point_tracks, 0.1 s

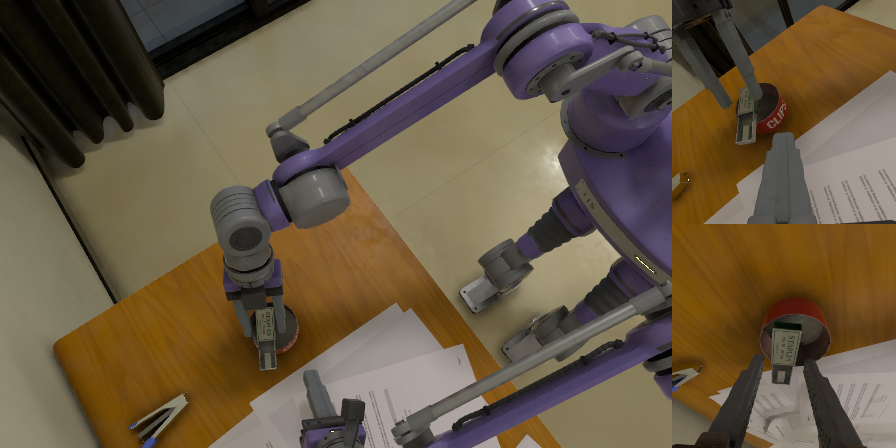R -113 162 925, 4 70 71, 99 -10 4, 42. L -37 237 892, -28 -44 85, 95 -1 30, 0. Camera 1746, 0 -35 -94
0: (252.4, 277.5, 0.840)
1: (243.7, 327.8, 0.924)
2: (283.0, 323.5, 0.927)
10: (332.0, 437.5, 0.790)
11: (316.9, 377.6, 0.895)
12: (304.3, 378.8, 0.889)

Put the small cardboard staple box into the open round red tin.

0: (252.8, 278.3, 0.844)
1: (244.0, 328.2, 0.928)
2: (283.2, 324.0, 0.930)
10: (332.0, 437.5, 0.790)
11: (316.9, 377.5, 0.895)
12: (304.3, 378.7, 0.889)
